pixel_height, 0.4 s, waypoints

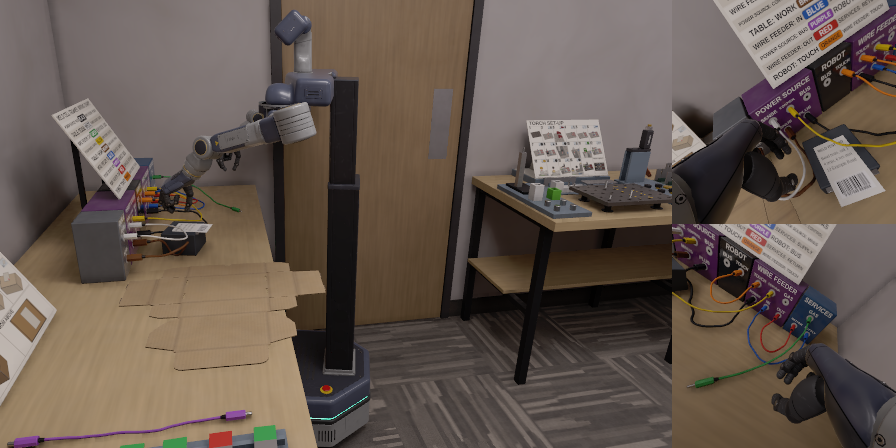R -435 516 2047, 2 99 -16, -96 -3 -27, 22, tips 15 30 124, 23 67 125, 6 67 125, -10 40 65, -21 39 59. L -470 494 1449, -1 98 21, 100 0 4, 28, tips 15 -25 124, 23 -68 125, 7 -69 126, -10 -41 66, -21 -39 59. Base. Camera 667, 1 35 94, 100 -2 0

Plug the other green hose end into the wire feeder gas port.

R229183103504440506495t501505498i500497499m500497499r500500498l500500499 L178207172500500500499t500500500i500501500m500500500r500500500l499500500 B500500500
